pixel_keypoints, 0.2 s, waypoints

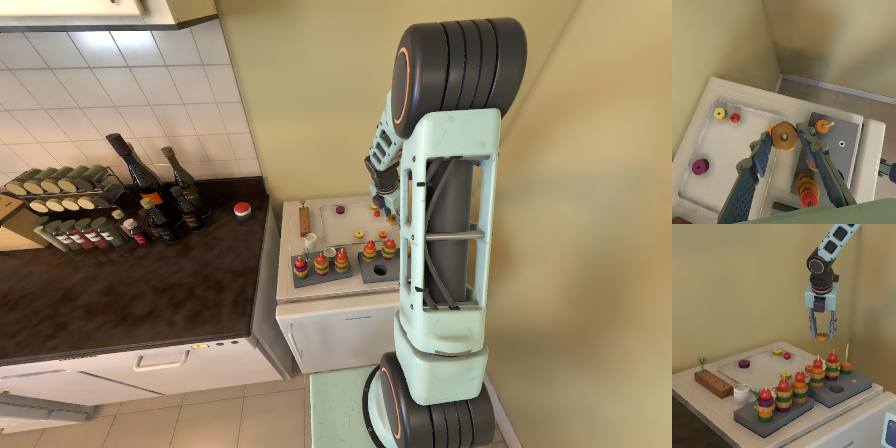R 204 -27 795, 32 45 83, 61 57 -55, 44. Base. Camera 718, 0 -70 -72

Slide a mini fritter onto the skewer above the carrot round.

R573466441568488445581502449 B500500500
